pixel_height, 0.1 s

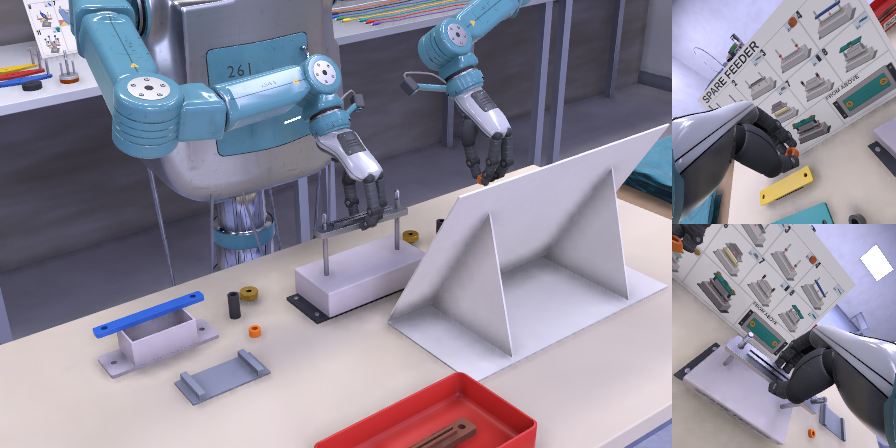R 22 581 1204, 0 100 0, 56 0 -83, 20, tips 14 29 124, 23 64 125, 6 64 125. L 226 555 1296, 0 100 0, -67 1 74, 9, tips 15 -31 124, 24 -55 126, 6 -54 125. Base. Camera 713, -1 44 90, 100 3 0

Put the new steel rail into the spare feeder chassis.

R362231104500500500485t503528489i498485495m499486494 L483173158500500500491t503483495i497512496m500506497
